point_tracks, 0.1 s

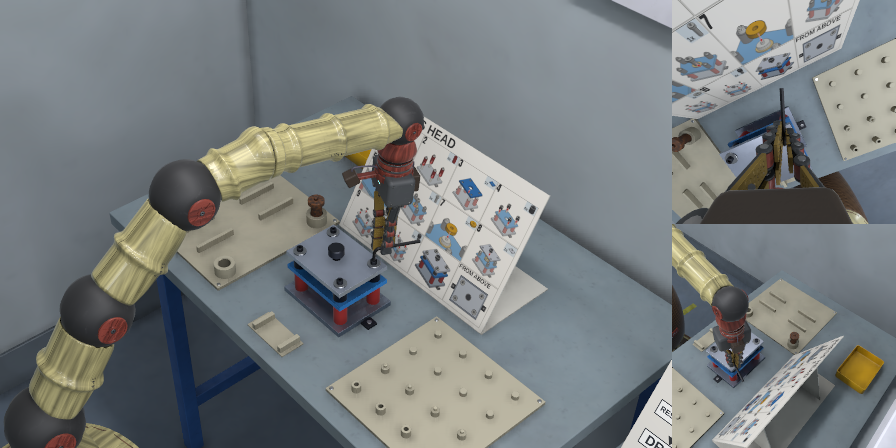R 92 36 1982, -6 77 64, 30 62 -72, 5. Base. Camera 1470, -1 -76 -65
0: (390.2, 192.0, 1.906)
1: (381.9, 238.0, 1.991)
2: (386.2, 246.3, 1.973)
base: (0.000, 0.000, 0.000)

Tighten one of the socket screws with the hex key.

0: (389.5, 192.4, 1.906)
1: (382.2, 239.3, 1.989)
2: (385.6, 246.0, 1.975)
